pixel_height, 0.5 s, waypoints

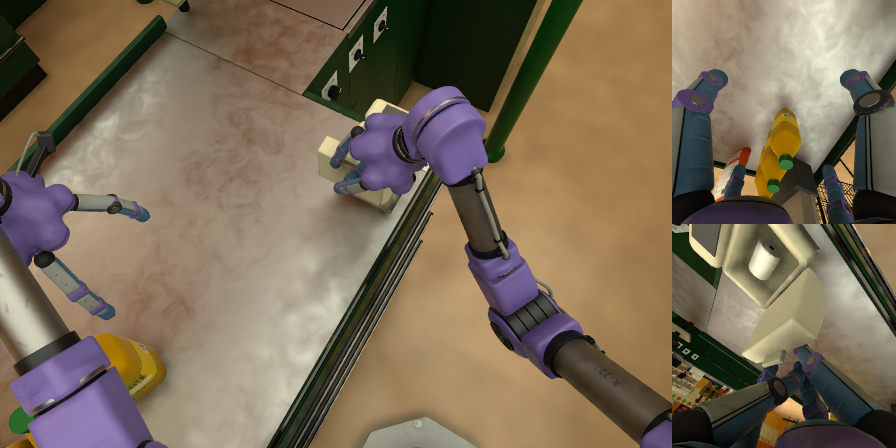R 4 739 419, -44 86 26, -51 -1 -86, 0, tips 0 28 161, 25 6 189, -1 37 191, -32 4 190. L -425 644 231, 0 100 0, 82 0 58, 195, tips 0 110 179, 110 0 179, 0 -110 179, -110 0 179. Camera 990, -4 92 39, 100 4 0

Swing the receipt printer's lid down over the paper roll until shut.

R374132266495500492501t500503499i509499501m500495499r500499500 L075252346
